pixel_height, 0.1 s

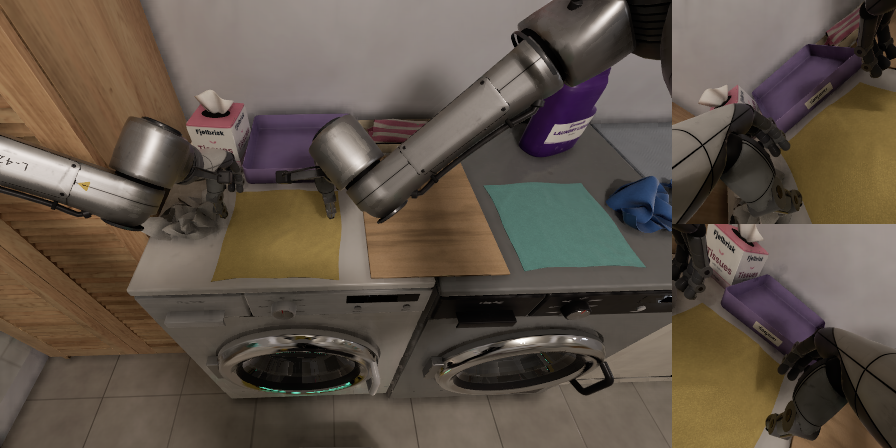R -16 463 468, 0 100 3, -10 -3 99, 54, tips 13 17 134, 25 86 136, 6 87 135, -12 87 131. L -213 461 467, 1 100 4, -10 4 -99, 54, tips 13 -17 134, 25 -86 135, 6 -87 135, -11 -88 131. Base. Head 0 49. Camera 553, 0 75 66, 100 0 0

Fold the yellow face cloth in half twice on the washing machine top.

R324201088497500500501t500499500m500500500r500500500 L227201089497500501501t500501500m500501500r500500500 B500500500
